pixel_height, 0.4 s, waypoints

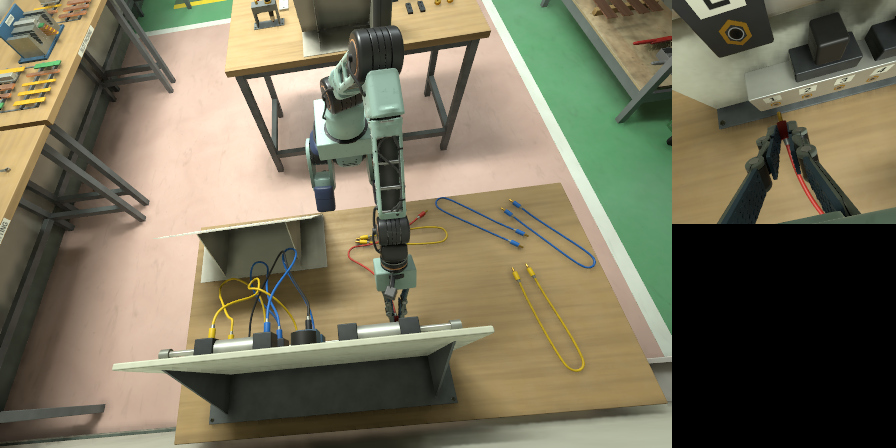R 66 887 167, 4 87 -49, -100 0 -8, 13. Base. Camera 967, -10 89 45, 99 11 0

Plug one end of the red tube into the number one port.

R396316081500503500487 B500500500
